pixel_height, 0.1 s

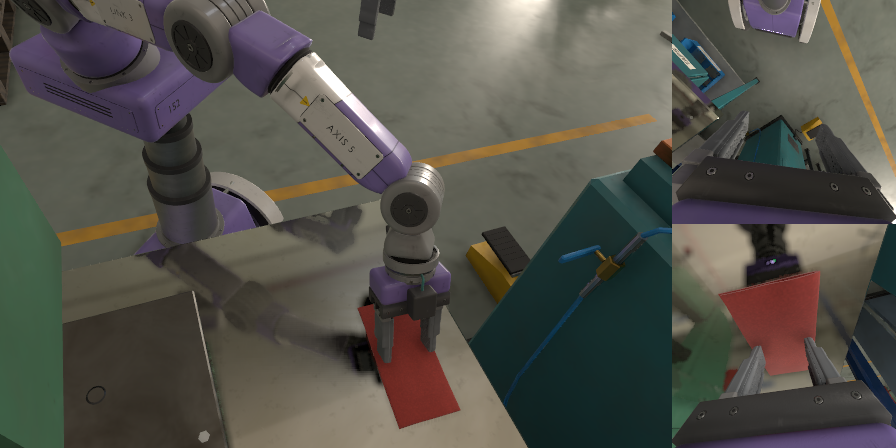R 155 584 271, 12 90 -41, 96 0 28, 56. L 112 388 805, 0 100 0, 41 0 91, 94. Camera 607, 7 77 63, 100 -10 0

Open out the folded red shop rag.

R405344021 L376018219
